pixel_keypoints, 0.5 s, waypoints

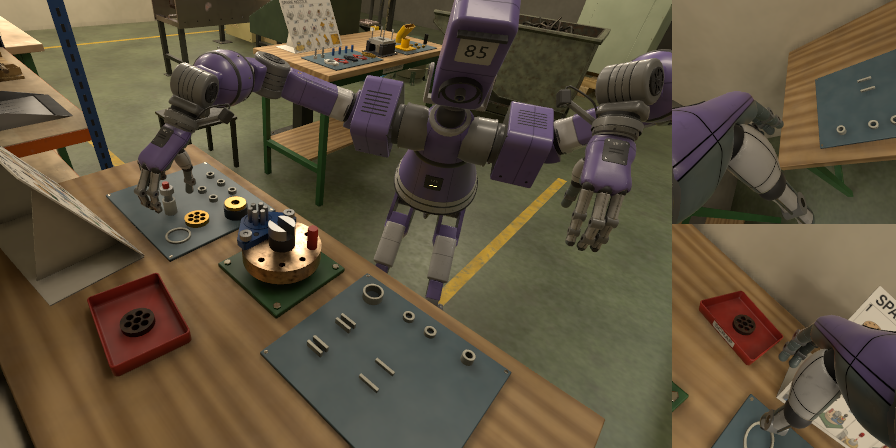R -331 -57 786, -8 79 60, -54 47 -69, 67, tips 15 6 125, 24 87 126, 6 88 126, -10 40 66. L 388 -7 640, -8 80 60, 34 -54 77, 96, tips 15 12 123, 21 -106 124, 4 -106 125, -13 -107 122. Base. Camera 604, 8 -80 -60

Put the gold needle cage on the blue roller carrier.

R347392659376456625334465667t500499500i500500500m500500500r500500500 L769394500
